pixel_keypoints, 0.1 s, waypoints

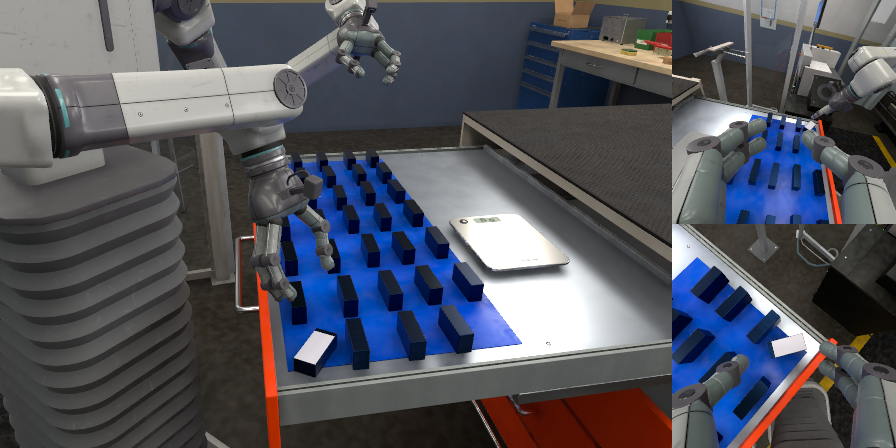R -42 69 706, 31 93 19, -59 35 -73, 77, tips 0 -48 146, 12 46 147, -12 47 147. L 68 -275 931, 19 76 -62, -95 0 -30, 38, tips 0 28 145, 12 -27 147, -12 -27 147. Camera 514, 1 -89 -45

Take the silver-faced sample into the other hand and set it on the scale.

R442475491487569513446624496t500495500i500505500m500505500 L522221500520271499552276501t500500500i500500500m500500500
